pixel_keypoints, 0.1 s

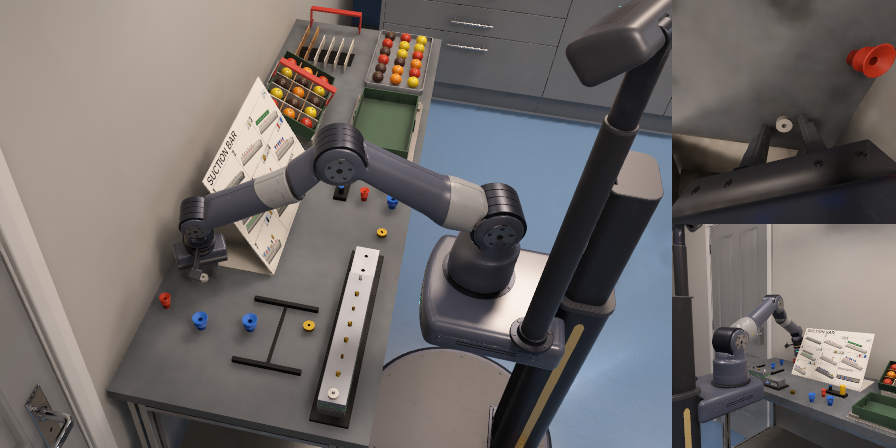R -310 119 1560, -10 60 80, -95 19 -26, 42. Base. Camera 1213, 5 -71 -71

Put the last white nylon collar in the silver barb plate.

R364531500374572498360576503 B500500500
